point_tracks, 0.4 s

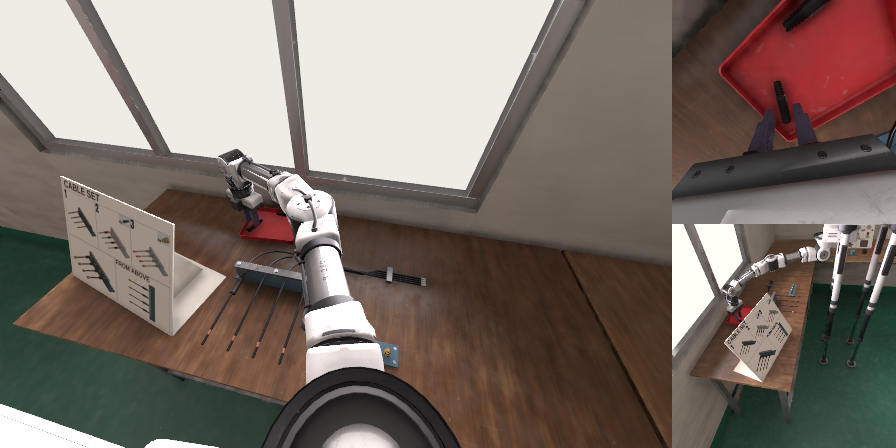R -290 -14 852, -1 70 71, 84 39 -38, 26. Base. Camera 1400, 0 -70 -71
0: (242.2, 191.5, 0.766)
1: (246.6, 216.6, 0.860)
2: (256.1, 221.7, 0.843)
base: (0.000, 0.000, 0.000)

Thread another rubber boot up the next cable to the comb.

0: (244.2, 198.0, 0.785)
1: (248.3, 221.8, 0.879)
2: (257.6, 226.9, 0.862)
